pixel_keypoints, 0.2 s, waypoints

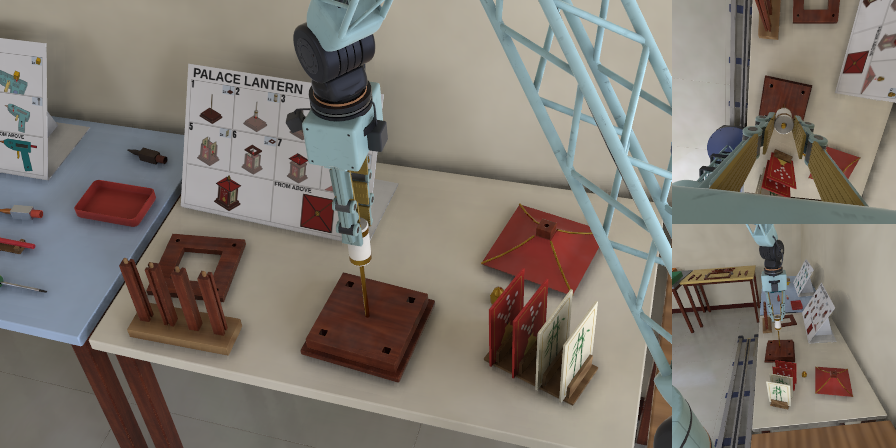R 33 -3 1501, 10 72 69, 34 -68 65, 35. Base. Camera 1318, -10 -71 -70

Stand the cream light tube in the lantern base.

R514444521517539523526510518 B500500500
